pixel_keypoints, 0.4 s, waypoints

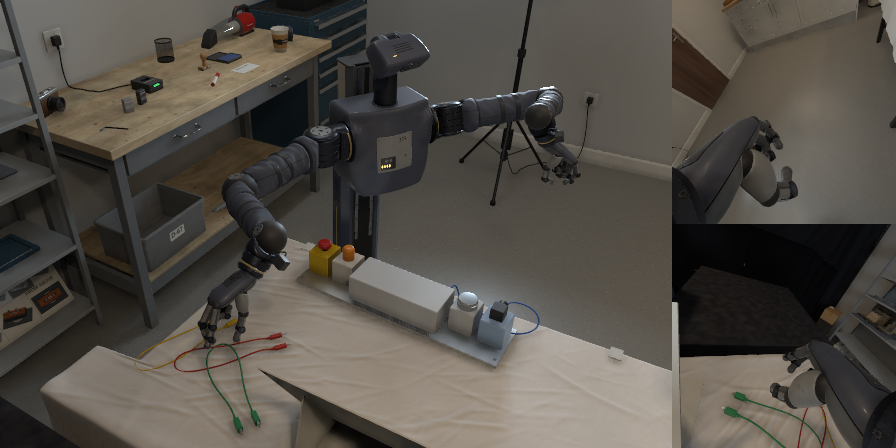R -220 234 1246, 3 97 24, -88 13 -45, 38, tips 21 38 125, 22 100 126, 4 83 125, -10 40 66, -21 39 60. L 645 -113 1736, -10 91 41, -98 -3 -18, 16, tips 17 -25 107, 17 -69 108, 6 -43 74, -10 -40 66, -21 -39 59. Base. Camera 1081, 0 -83 -55

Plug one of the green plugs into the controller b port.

R417680542431750540409760543t500500500i500503499m500500500r500500500l500500500 L729382500712441500725441500i500499500m500500500r500500500l500500500
